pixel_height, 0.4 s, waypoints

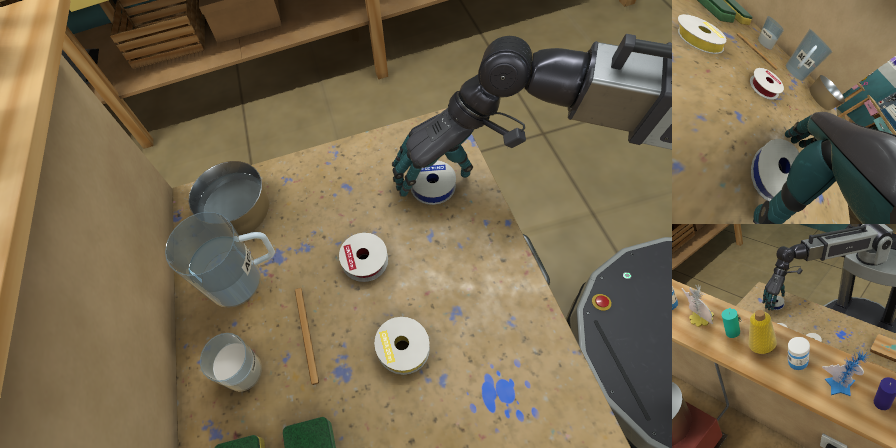R 45 688 497, 0 100 0, -98 0 -21, 93, tips 15 -10 122, 21 103 119, 4 105 123, -13 106 120, -29 102 98. Camera 712, -16 84 52, 98 18 0

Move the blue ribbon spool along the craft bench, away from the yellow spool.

R433180023500500500500t500502500i500499500m500499500r500498500l500499500
